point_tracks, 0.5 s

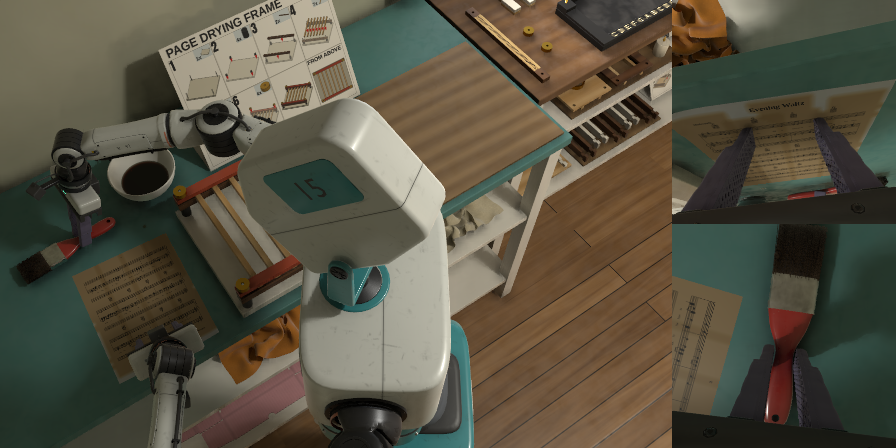R -547 24 1675, -16 65 74, -61 -65 44, 23. L -354 226 1556, -31 -5 95, -87 43 -26, 66. Base. Camera 1438, -2 -55 -84
0: (75.8, 196.6, 1.585)
1: (85.5, 240.8, 1.665)
2: (76.2, 227.6, 1.684)
10: (163.9, 347.7, 1.442)
11: (137.9, 345.8, 1.545)
12: (177.6, 325.9, 1.567)
base: (0.000, 0.000, 0.000)

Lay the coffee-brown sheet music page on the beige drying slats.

0: (77.7, 200.0, 1.597)
1: (85.8, 241.6, 1.680)
2: (79.3, 232.5, 1.693)
10: (164.2, 348.0, 1.443)
11: (138.3, 346.3, 1.546)
12: (177.9, 326.3, 1.568)
